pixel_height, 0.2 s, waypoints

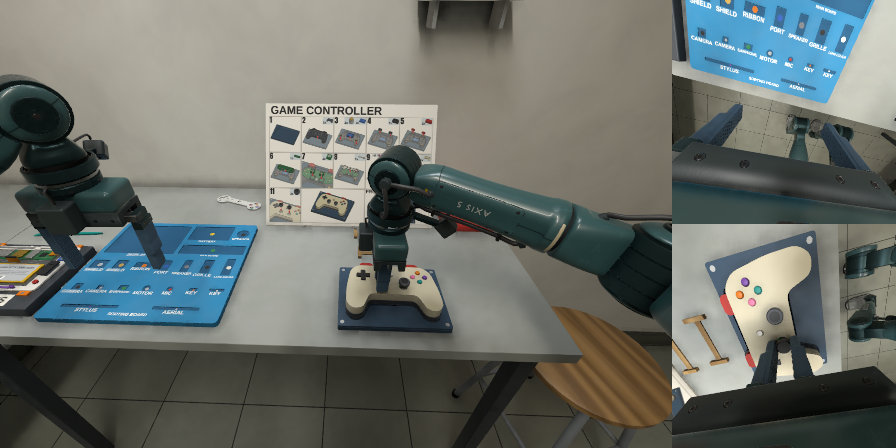R 82 389 376, 0 100 0, -4 0 -100, 19. L -319 292 322, 0 100 0, 100 0 0, 110. Base. Head 0 36. Camera 450, 0 58 81, 100 0 0

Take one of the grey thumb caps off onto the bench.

R381279059500500500493
